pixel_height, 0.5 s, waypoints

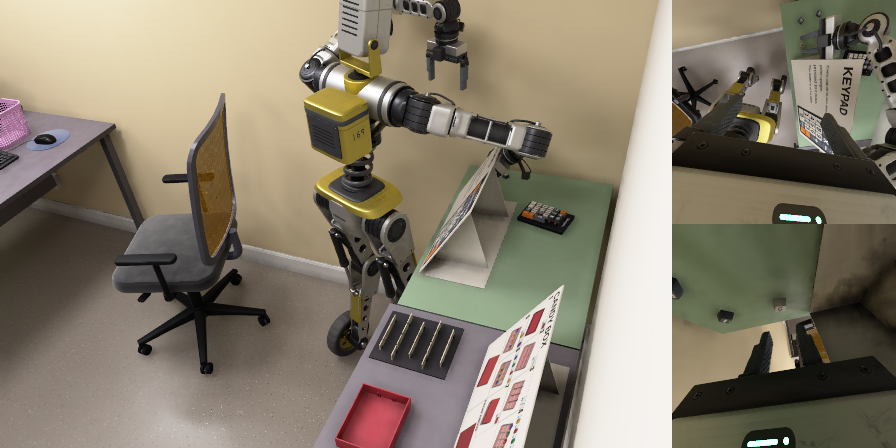R 347 1142 1666, -64 71 30, -42 0 -91, 34. L 236 775 1642, 0 100 0, 67 0 -75, 110. Base. Camera 1197, -8 61 79, 99 12 0

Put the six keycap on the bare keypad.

R479183020 L446080422 B500500500
